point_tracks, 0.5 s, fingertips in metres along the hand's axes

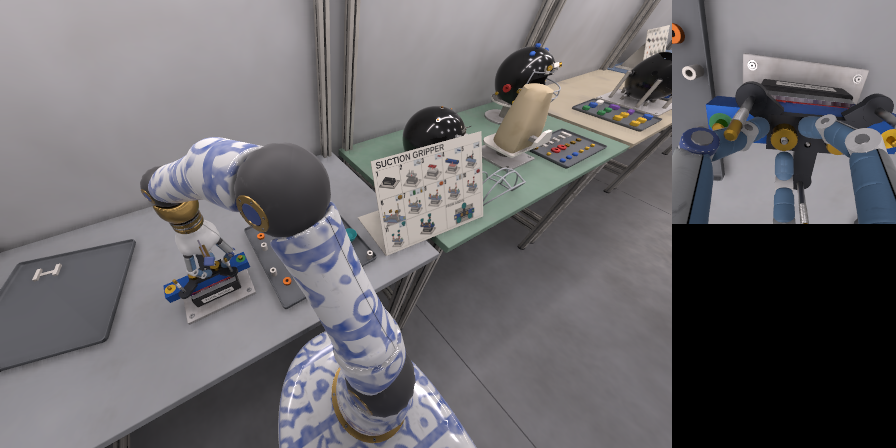R -312 103 640, 0 68 73, -99 9 -9, 32, tips 0 -24 147, 21 12 147, -21 12 146. Base. Head -30 47. Camera 657, 0 -68 -73
0: (194.2, 232.4, 0.552)
1: (223.7, 262.0, 0.642)
2: (202.7, 264.1, 0.638)
3 thumb: (0.000, -0.024, 0.147)
4 index: (0.021, 0.012, 0.147)
5 middle: (-0.021, 0.012, 0.146)
base: (0.000, 0.000, 0.000)
head: (-0.524, 0.819)

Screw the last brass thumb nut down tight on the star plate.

0: (194.0, 232.4, 0.552)
1: (223.0, 258.1, 0.651)
2: (202.7, 268.5, 0.629)
4 index: (0.022, 0.012, 0.147)
5 middle: (-0.022, 0.013, 0.146)
